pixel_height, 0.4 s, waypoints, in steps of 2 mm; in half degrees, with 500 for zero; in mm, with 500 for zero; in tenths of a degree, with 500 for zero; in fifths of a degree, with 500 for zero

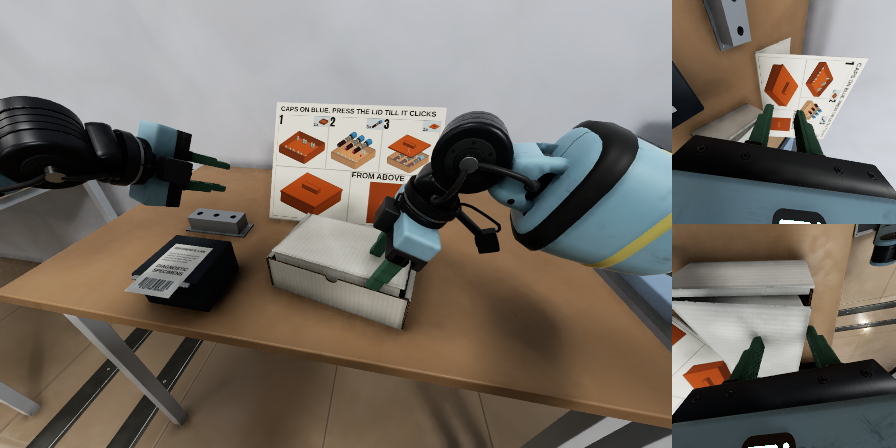R 64 277 285, -36 92 15, -19 8 -98, 59. L -210 185 417, 46 50 74, 26 -87 42, 30. Base. Head 10 35. Camera 1175, 0 57 82, 100 0 0

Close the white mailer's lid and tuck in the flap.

R375262452490499501511 L219175494500500500500 B500500500 E500500
